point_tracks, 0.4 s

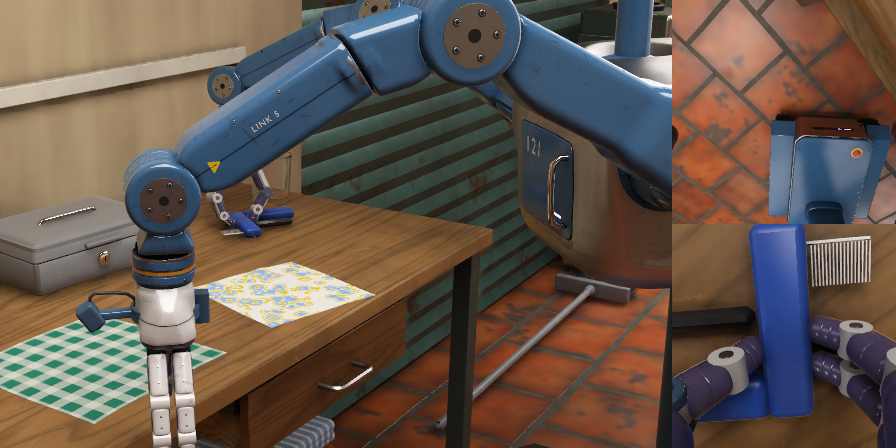R -169 -12 1919, 6 99 11, -93 9 -36, 24, tips 0 -19 145, 12 21 147, -12 22 145. L -166 193 1065, -1 96 29, -22 -29 93, 126, tips 0 75 145, 12 -74 147, -12 -74 147. Camera 567, 1 -96 -29
0: (236.1, 149.6, 1.906)
1: (252.3, 215.4, 1.927)
2: (228.8, 217.6, 1.911)
3: (0.000, -0.019, 0.145)
4: (0.012, 0.021, 0.147)
5: (-0.012, 0.022, 0.145)
10: (164.1, 304.4, 1.030)
11: (162.8, 385.7, 1.133)
12: (174.0, 452.8, 0.997)
13: (0.000, 0.075, 0.145)
14: (0.012, -0.074, 0.147)
15: (-0.012, -0.074, 0.147)

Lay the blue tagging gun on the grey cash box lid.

0: (235.4, 121.3, 1.888)
1: (247.8, 188.4, 1.906)
2: (231.9, 189.7, 1.897)
3: (0.000, 0.004, 0.135)
4: (0.012, -0.002, 0.138)
5: (-0.012, 0.007, 0.141)
10: (163.9, 304.3, 1.031)
11: (162.5, 385.7, 1.134)
12: (173.6, 452.7, 0.998)
